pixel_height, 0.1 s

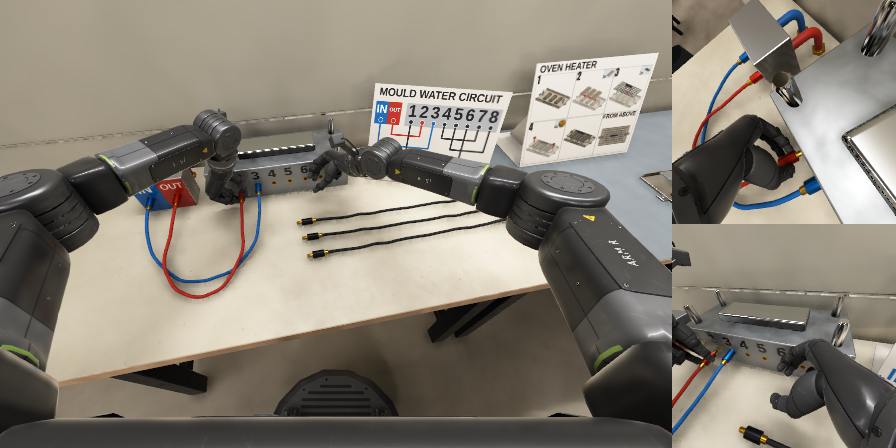R -56 499 527, -63 77 -12, -19 0 98, 34, tips 14 23 125, 24 71 125, 6 72 125, -10 40 66, -21 39 60. L -267 535 512, 38 91 18, 90 -40 17, 13, tips 14 -32 124, 23 -59 126, 6 -60 125, -10 -43 56, -22 -42 51. Base. Head 0 52. Camera 590, 0 79 61, 100 0 0

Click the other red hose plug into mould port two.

R314181090500500500499t500500500i500500500m500500501r500500500l500500500 L238192054500500500487t502479493i498512496m499509496r500500500l501500501
